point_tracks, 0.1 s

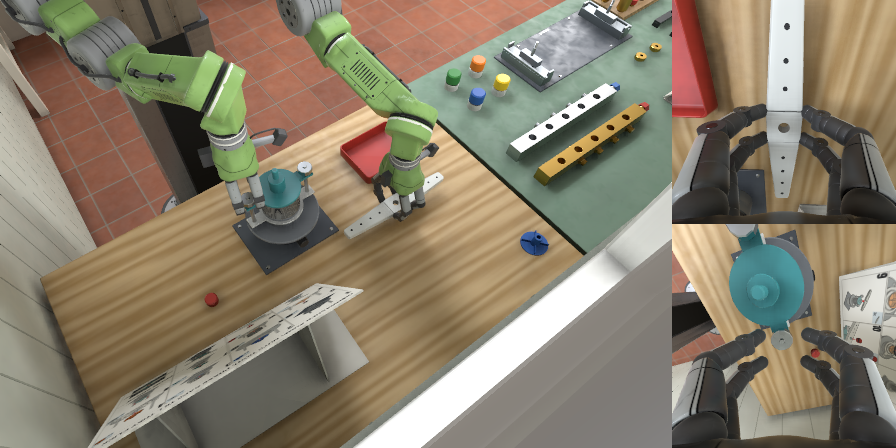R -167 -58 858, 0 52 85, 35 80 -49, 39, tips 18 -28 146, 18 27 146, -18 28 146, -18 -28 146. L 132 -47 1026, 0 51 86, 58 70 -42, 34, tips 18 25 146, 18 -25 146, -18 -25 146, -18 25 146. Base. Camera 901, 0 -52 -85
0: (231.7, 148.6, 0.756)
1: (240.1, 179.3, 0.873)
2: (248.1, 204.0, 0.844)
3: (0.018, -0.028, 0.146)
4: (0.018, 0.027, 0.146)
5: (-0.018, 0.028, 0.146)
6: (-0.018, -0.028, 0.146)
10: (401.4, 167.9, 0.923)
11: (402.8, 210.0, 1.014)
12: (387.2, 193.2, 1.037)
13: (0.018, 0.025, 0.146)
14: (0.018, -0.025, 0.146)
15: (-0.018, -0.025, 0.146)
16: (-0.018, 0.025, 0.146)
base: (0.000, 0.000, 0.000)

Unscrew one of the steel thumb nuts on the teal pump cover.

0: (235.3, 154.8, 0.776)
1: (243.9, 183.7, 0.893)
2: (250.0, 208.5, 0.863)
3: (0.018, -0.027, 0.146)
4: (0.018, 0.028, 0.146)
10: (399.0, 176.5, 0.946)
11: (398.9, 214.8, 1.040)
12: (387.8, 202.8, 1.057)
13: (0.018, 0.009, 0.140)
14: (0.018, 0.000, 0.136)
15: (-0.018, 0.001, 0.136)
16: (-0.018, 0.000, 0.137)
